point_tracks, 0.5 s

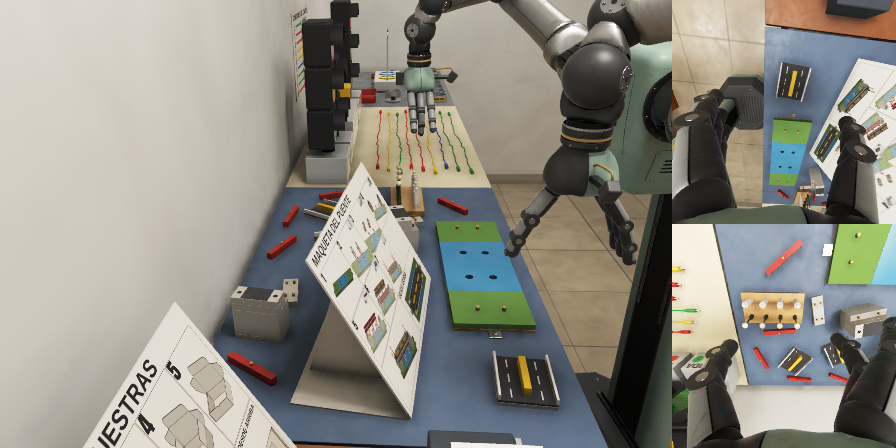R 213 -265 1459, 4 90 43, 0 43 -90, 110, tips 0 -65 145, 23 102 129, 0 63 147, -23 102 129. L 324 31 778, 3 90 42, -100 0 7, 126, tips 0 76 145, 23 -74 147, 0 -74 147, -23 -74 147. Base. Camera 636, -3 -90 -43
0: (417.7, 75.0, 1.408)
1: (413.3, 115.4, 1.518)
2: (420.1, 128.5, 1.400)
3: (0.000, -0.065, 0.145)
4: (0.023, 0.102, 0.129)
5: (0.000, 0.063, 0.147)
6: (-0.023, 0.102, 0.129)
10: (580.4, 163.8, 0.727)
11: (513.7, 245.6, 0.783)
12: (621.3, 245.5, 0.773)
13: (0.000, 0.076, 0.145)
14: (0.023, -0.074, 0.147)
15: (0.000, -0.074, 0.147)
16: (-0.023, -0.074, 0.147)
base: (0.000, 0.000, 0.000)

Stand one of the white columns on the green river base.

0: (417.6, 93.7, 1.414)
1: (414.4, 134.1, 1.510)
2: (418.3, 145.3, 1.421)
3: (0.000, -0.052, 0.146)
5: (0.000, 0.042, 0.147)
10: (580.6, 163.8, 0.727)
11: (513.9, 245.6, 0.783)
12: (621.5, 245.5, 0.773)
